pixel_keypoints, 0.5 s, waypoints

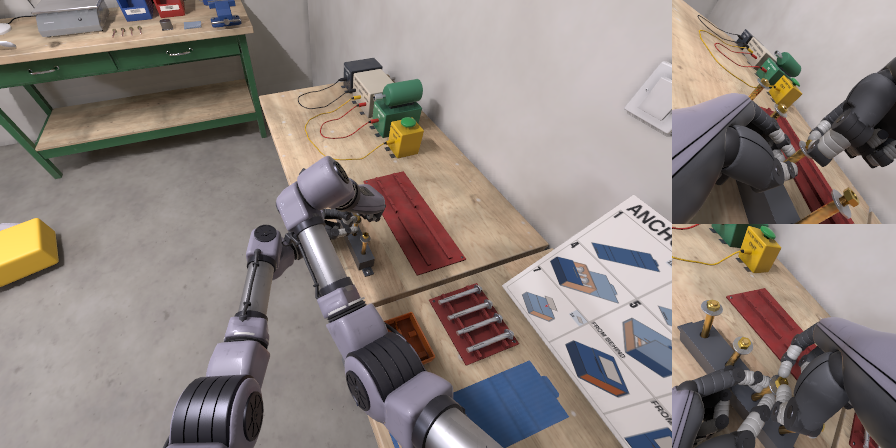R 53 -11 719, -1 62 79, 79 -48 39, 2, tips 15 34 108, 22 56 110, 5 45 62, -12 43 56, -28 40 51. L 41 5 743, 99 8 14, 2 78 -62, 4, tips 15 -37 124, 21 -57 125, 5 -56 125, -12 -43 56, -28 -41 51. Base. Head -16 52. Camera 1457, 0 -62 -78

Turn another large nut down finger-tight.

R524440499518494504523493494t501507497i499492495m500500500r500499501l500500500 L468496500516505503515498497t503483494i500507498m500512494r500500500l500500500
